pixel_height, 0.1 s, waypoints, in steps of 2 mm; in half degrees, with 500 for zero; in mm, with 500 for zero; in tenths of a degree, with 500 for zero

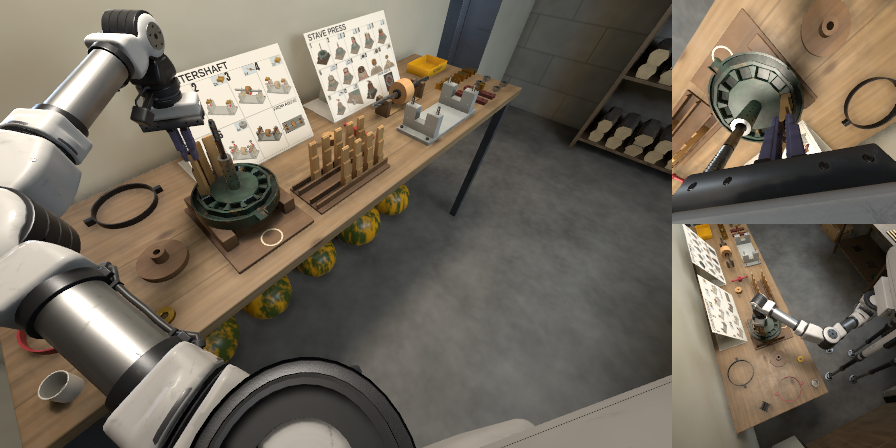R -317 372 518, 0 100 -1, -97 0 -25, 7. Base. Camera 1417, 0 76 65, 100 0 0

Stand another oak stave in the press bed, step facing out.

R189154521500500500511 B500500500
